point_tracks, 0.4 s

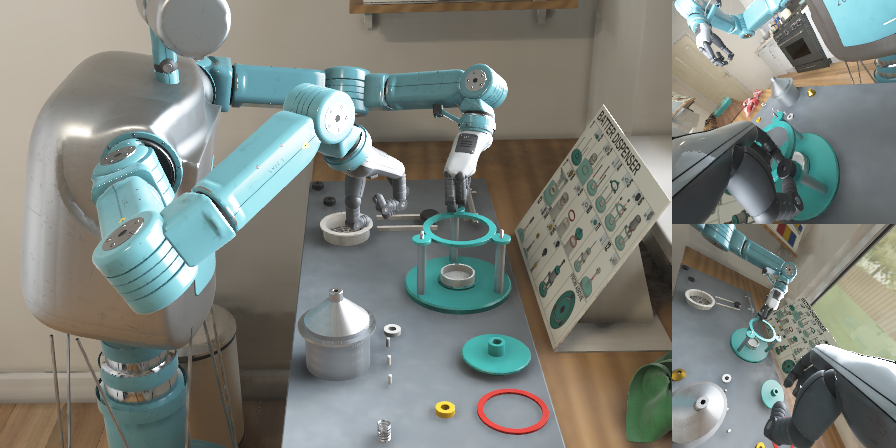R 57 1 1321, 3 89 45, 78 -30 55, 13, tips 17 27 106, 17 67 108, 6 43 74. L 219 -28 1691, 3 89 45, 36 -43 83, 12, tips 17 -28 107, 18 -65 108, 6 -45 63. Base. Camera 865, -3 -89 -45
0: (374.7, 143.9, 1.267)
1: (366.6, 227.3, 1.312)
2: (384.7, 220.2, 1.330)
3: (0.017, 0.027, 0.106)
4: (0.017, 0.067, 0.108)
5: (0.006, 0.043, 0.074)
10: (458.8, 145.0, 1.638)
11: (459.2, 203.7, 1.705)
12: (454.7, 211.1, 1.678)
13: (0.017, -0.028, 0.107)
14: (0.018, -0.065, 0.108)
15: (0.006, -0.045, 0.063)
base: (0.000, 0.000, 0.000)

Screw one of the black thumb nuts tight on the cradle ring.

0: (374.6, 143.9, 1.267)
1: (366.5, 227.4, 1.312)
2: (384.6, 220.2, 1.330)
5: (0.006, 0.044, 0.074)
10: (458.3, 144.9, 1.641)
11: (451.0, 202.9, 1.711)
12: (461.9, 211.2, 1.679)
13: (0.017, -0.024, 0.106)
14: (0.017, -0.070, 0.108)
15: (0.006, -0.044, 0.067)
